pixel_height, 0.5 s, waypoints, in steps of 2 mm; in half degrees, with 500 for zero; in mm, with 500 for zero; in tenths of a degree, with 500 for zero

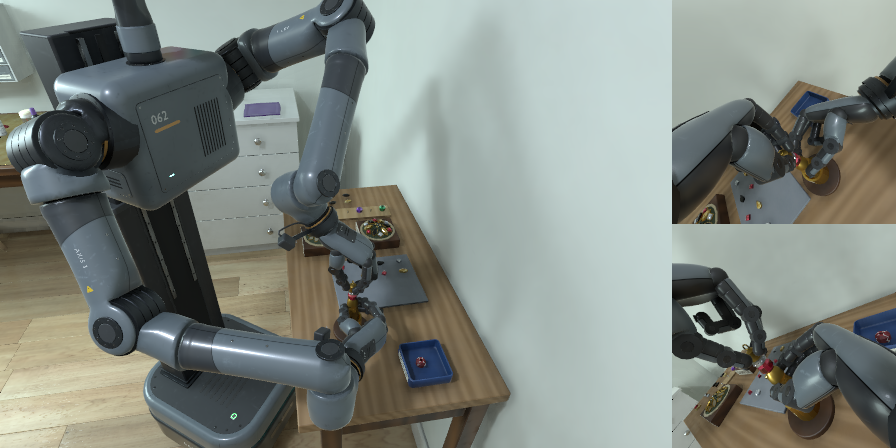R 35 603 531, -28 26 93, 96 0 29, 16, tips 17 29 124, 25 61 125, 6 63 124, -14 43 56. L 29 542 533, 0 100 0, -98 0 18, 4, tips 17 -36 123, 24 -56 124, 6 -58 124, -14 -42 56. Base. Camera 1441, 0 59 81, 100 0 0

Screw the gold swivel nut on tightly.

R353307418500500500485t502532487i499485494m500481490r500500500 L351284449499578500496t501485494i499506498m500508496r500500500 B500500500
